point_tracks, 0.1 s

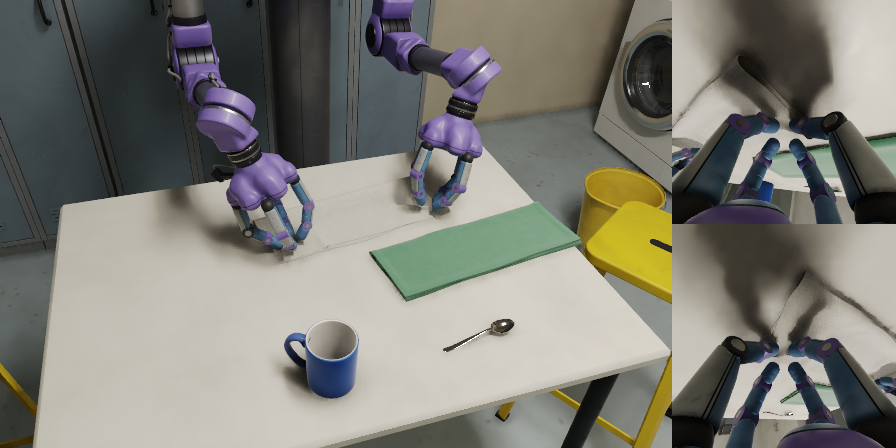R -92 24 1145, 36 77 52, 92 -40 -4, 26, tips 0 -23 179, 23 0 179, 0 23 179, -23 0 179. L 199 -55 1246, -28 91 31, 78 2 63, 26, tips 0 23 179, 23 0 178, 0 -23 179, -23 0 179. Camera 769, 1 -78 -63
0: (261.7, 185.5, 1.082)
1: (277.1, 240.0, 1.145)
2: (298.6, 230.7, 1.144)
3: (0.000, -0.023, 0.179)
4: (0.023, 0.000, 0.179)
5: (0.000, 0.023, 0.179)
6: (-0.023, 0.000, 0.179)
10: (448.1, 142.9, 1.209)
11: (436.1, 197.3, 1.261)
12: (421.4, 196.2, 1.232)
13: (0.000, 0.023, 0.179)
14: (0.023, 0.000, 0.178)
15: (0.000, -0.023, 0.179)
16: (-0.023, 0.000, 0.179)

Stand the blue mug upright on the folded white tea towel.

0: (261.2, 180.4, 1.074)
1: (276.6, 235.7, 1.137)
2: (298.4, 226.2, 1.135)
3: (0.000, -0.024, 0.179)
4: (0.023, 0.000, 0.180)
10: (448.9, 137.8, 1.201)
11: (436.8, 192.8, 1.253)
12: (421.9, 191.6, 1.224)
15: (0.000, -0.023, 0.178)
